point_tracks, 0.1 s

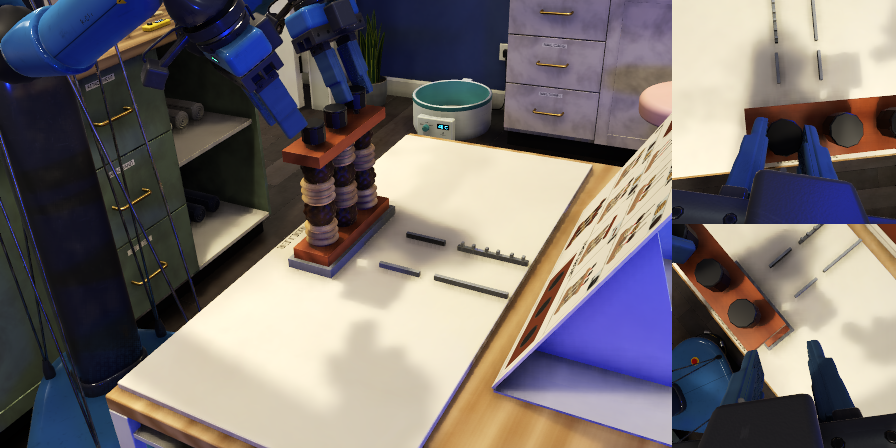R -62 -125 846, 46 64 62, 49 40 -77, 41. L 23 -184 995, 39 91 15, -71 40 -58, 29. Base. Camera 559, -7 -86 -50
0: (225.6, 34.3, 0.771)
1: (270.9, 108.8, 0.869)
2: (293.6, 123.8, 0.822)
10: (317.4, 6.5, 0.977)
11: (338.8, 94.8, 0.981)
12: (363.7, 84.4, 1.010)
base: (0.000, 0.000, 0.000)

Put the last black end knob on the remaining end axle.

0: (225.7, 34.3, 0.771)
1: (271.1, 108.8, 0.869)
2: (293.7, 123.8, 0.822)
10: (317.3, 10.4, 0.980)
11: (346.1, 95.3, 0.993)
12: (356.2, 91.1, 1.004)
